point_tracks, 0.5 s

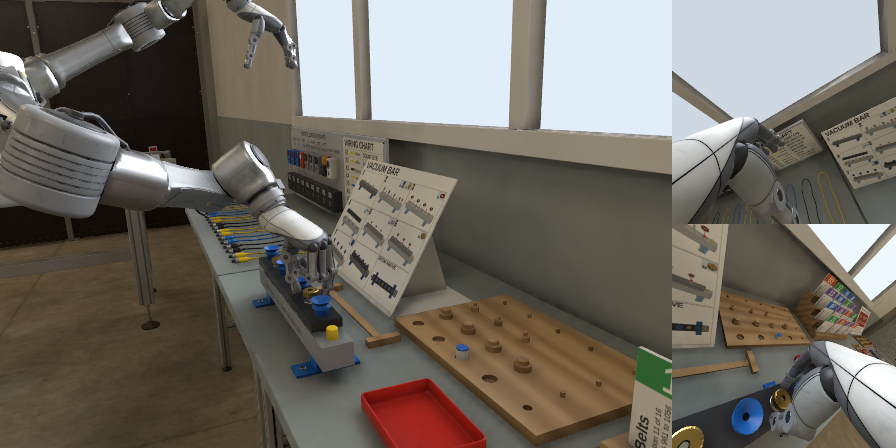R -44 110 868, 5 97 24, 87 7 -48, 21, tips 14 24 134, 16 77 135, 7 47 79, -11 43 71. L -163 -406 1278, 5 97 24, -84 17 -51, 104, tips 9 10 133, 25 -112 135, 6 -113 135, -11 -113 131. Camera 415, -5 -97 -24
0: (305.0, 219.1, 0.839)
1: (299.2, 285.7, 0.878)
2: (319.8, 289.0, 0.858)
3: (0.014, 0.024, 0.134)
4: (0.016, 0.077, 0.135)
5: (0.007, 0.047, 0.079)
6: (-0.011, 0.043, 0.071)
10: (266.5, 10.9, 1.249)
11: (247.4, 62.1, 1.246)
12: (292.0, 61.8, 1.310)
13: (0.009, 0.010, 0.133)
14: (0.025, -0.112, 0.135)
15: (0.006, -0.113, 0.135)
16: (-0.011, -0.113, 0.131)

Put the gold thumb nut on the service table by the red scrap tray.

0: (305.1, 219.2, 0.839)
1: (302.4, 286.3, 0.875)
2: (316.5, 288.5, 0.861)
3: (0.016, 0.033, 0.134)
4: (0.017, 0.067, 0.136)
5: (0.007, 0.047, 0.080)
10: (266.5, 11.0, 1.249)
11: (247.4, 62.1, 1.246)
12: (292.0, 61.9, 1.310)
